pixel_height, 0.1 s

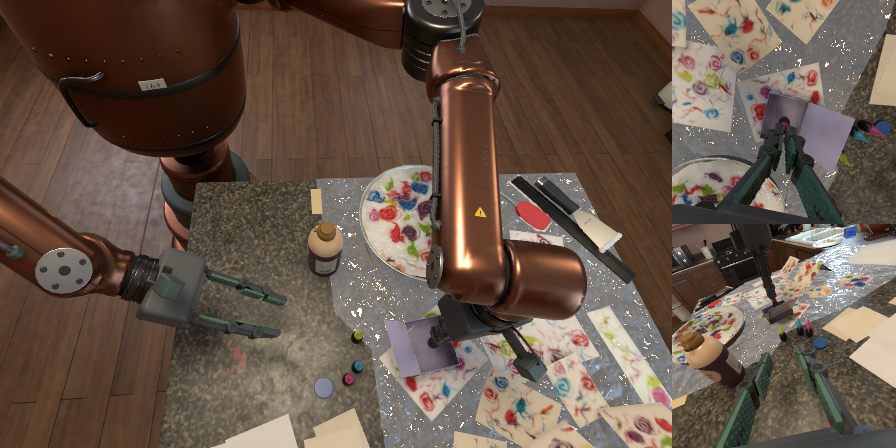R -70 564 152, 85 52 -9, -11 0 -99, 40. L 223 590 130, -1 100 0, -98 -1 -21, 5. Camera 684, 6 87 50, 100 -7 0

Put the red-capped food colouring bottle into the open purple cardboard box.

R268313120500500500500 L437336071500500500495
